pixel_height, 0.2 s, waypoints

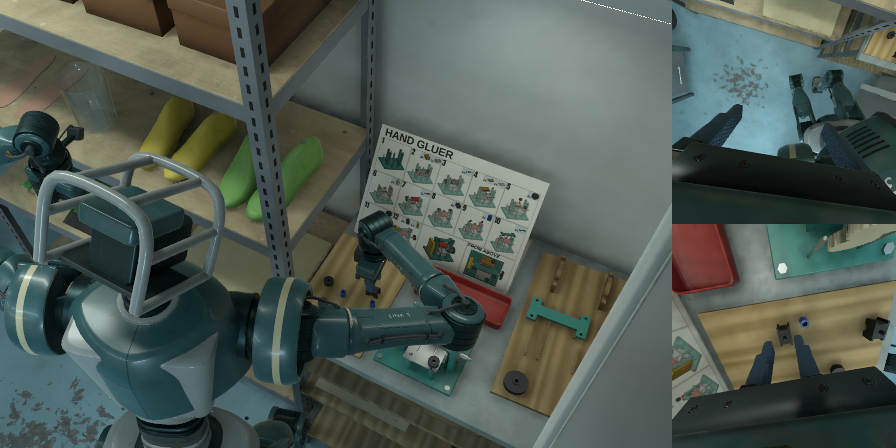R 58 1359 895, 0 100 0, -42 0 -91, 29. L -515 989 813, 0 100 0, 88 0 -47, 110. Base. Camera 1421, -2 79 62, 100 2 0

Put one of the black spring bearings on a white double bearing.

R372281059 L076213432501499500500 B500500500
